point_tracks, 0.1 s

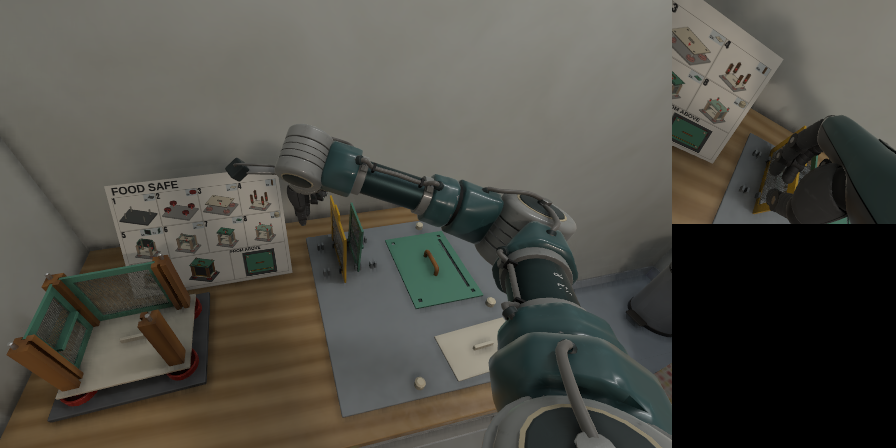R -69 -19 654, 0 74 68, -9 -67 73, 12, tips 15 34 124, 24 60 126, 6 61 125, -10 41 66, -21 39 60. Base. Head -33 42. Camera 725, 0 -74 -68
0: (296.9, 163.4, 0.573)
1: (301.6, 219.0, 0.642)
2: (301.3, 209.0, 0.665)
3: (0.015, 0.034, 0.124)
4: (0.024, 0.060, 0.126)
5: (0.006, 0.061, 0.125)
6: (-0.010, 0.041, 0.066)
7: (-0.021, 0.039, 0.060)
base: (0.000, 0.000, 0.000)
head: (-0.575, 0.740)

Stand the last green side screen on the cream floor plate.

0: (306.6, 159.4, 0.584)
1: (309.0, 214.5, 0.654)
2: (310.6, 204.8, 0.677)
3: (0.015, 0.033, 0.124)
6: (-0.010, 0.041, 0.065)
head: (-0.572, 0.739)
